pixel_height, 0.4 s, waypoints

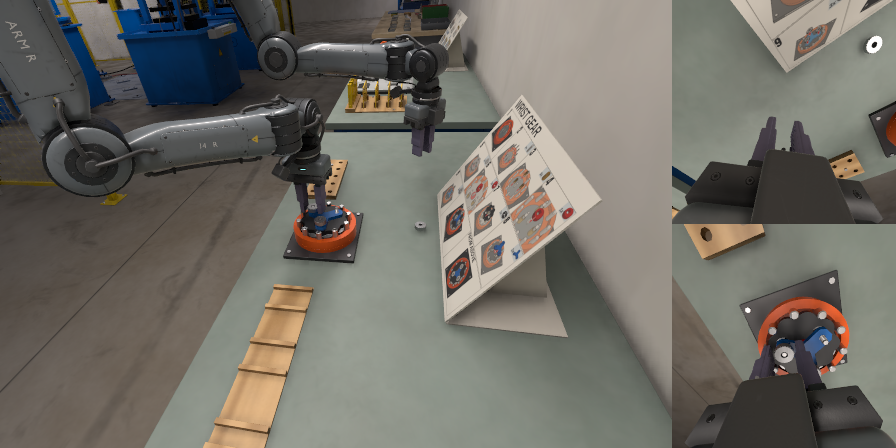R -86 430 660, 1 100 0, 95 -1 -31, 32. L 196 386 830, 0 100 1, -82 0 -57, 24. Base. Camera 506, -4 59 80, 100 7 0

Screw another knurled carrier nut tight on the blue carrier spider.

R312205076499392500500 L421148120 B500500500
